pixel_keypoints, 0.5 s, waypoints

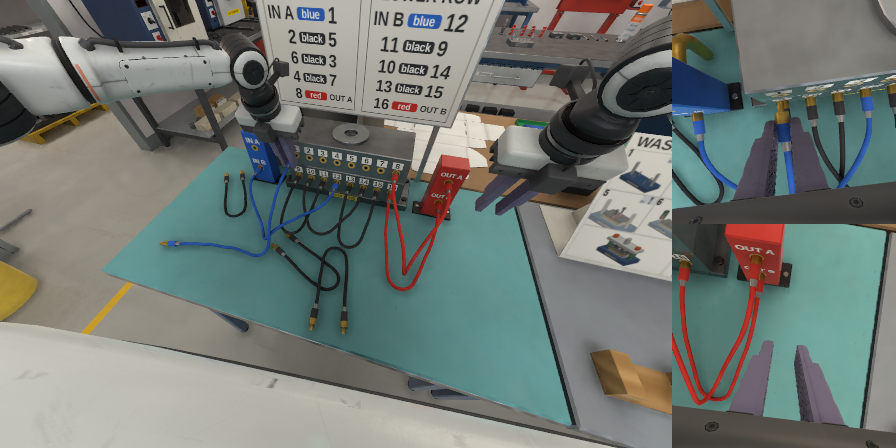R 297 -36 428, 8 37 92, 96 22 -18, 25. L -125 -168 601, 9 36 93, 96 22 -18, 15. Base. Head 10 52. Camera 1363, 0 -62 -79

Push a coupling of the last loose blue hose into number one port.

R701414499641467500666474500 L438353507457404508451403504 B500500500 E498495
